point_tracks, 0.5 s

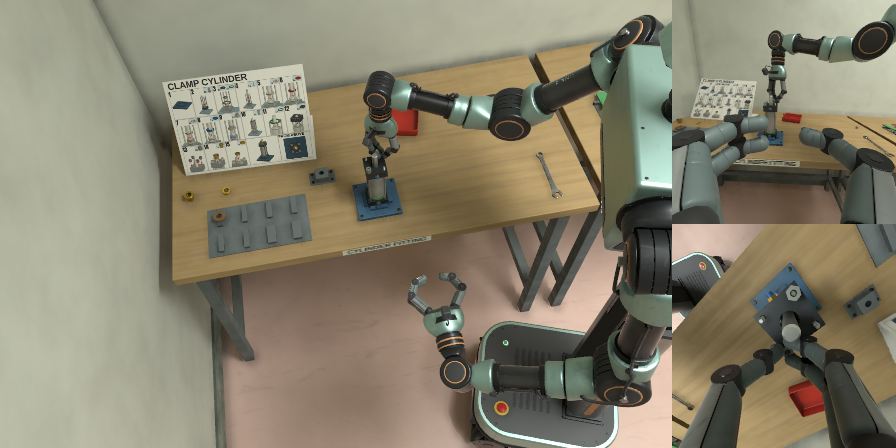R 127 -197 1635, 9 54 84, -88 -36 33, 0, tips 0 -8 145, 12 7 147, -12 8 147. L 222 118 1379, -17 -87 46, 98 -19 2, 29, tips 0 24 129, 12 -23 131, -12 -23 131. Base. Camera 2317, -9 -54 -84
0: (379.8, 121.6, 1.535)
1: (384.3, 152.6, 1.632)
2: (377.8, 150.3, 1.638)
3: (0.000, -0.008, 0.145)
4: (0.012, 0.007, 0.147)
5: (-0.012, 0.008, 0.147)
10: (444.0, 323.0, 1.325)
11: (441.1, 271.8, 1.380)
12: (420.3, 275.9, 1.379)
13: (0.000, 0.024, 0.129)
14: (0.012, -0.023, 0.131)
15: (-0.012, -0.023, 0.131)
base: (0.000, 0.000, 0.000)

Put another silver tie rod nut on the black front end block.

0: (380.3, 122.4, 1.537)
1: (384.7, 153.3, 1.634)
2: (378.2, 151.0, 1.641)
3: (0.000, -0.004, 0.143)
4: (0.012, 0.004, 0.146)
5: (-0.012, 0.003, 0.145)
10: (444.0, 322.9, 1.325)
11: (441.0, 271.8, 1.380)
12: (420.3, 275.8, 1.379)
14: (0.012, -0.022, 0.131)
15: (-0.012, -0.023, 0.130)
